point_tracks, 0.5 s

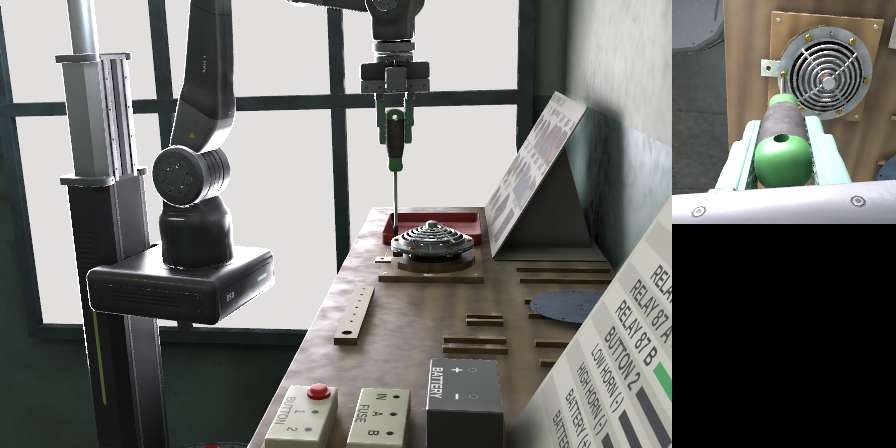R 98 -146 1245, 3 97 23, 100 -3 -1, 31. Base. Camera 378, -4 -97 -23
0: (393.0, 61.6, 1.217)
1: (378.6, 135.9, 1.245)
2: (409.6, 134.8, 1.245)
base: (0.000, 0.000, 0.000)

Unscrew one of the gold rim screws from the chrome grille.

0: (390.7, 59.7, 1.217)
1: (386.2, 132.4, 1.264)
2: (398.2, 134.7, 1.227)
